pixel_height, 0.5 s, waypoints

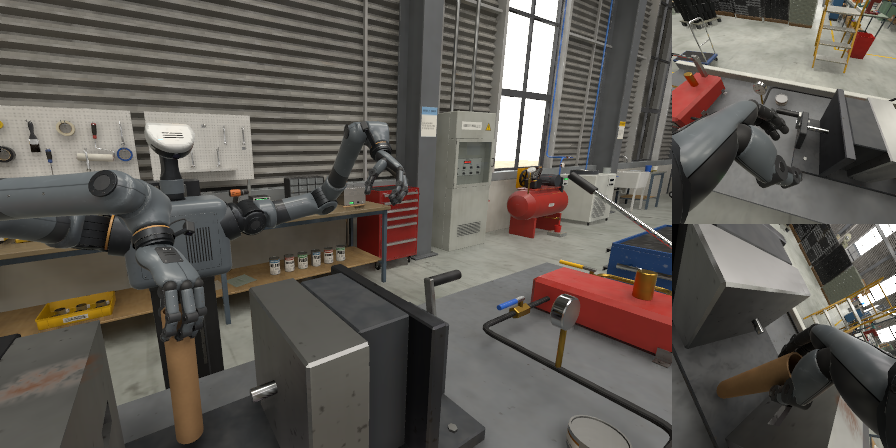R -273 279 483, -12 98 -17, 83 1 -55, 39, tips 16 20 123, 26 76 125, 6 75 124, -15 69 121. L 121 110 867, -44 80 -42, -84 -20 50, 57, tips 17 -10 124, 27 -84 125, 6 -84 125, -16 -82 121. Camera 549, 0 22 98, 100 2 0

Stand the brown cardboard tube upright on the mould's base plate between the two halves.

R129367268500500500485t502511499i499491499m500497499r500500500 L392212385478459543484t500497500i500506500m500506500r500503500
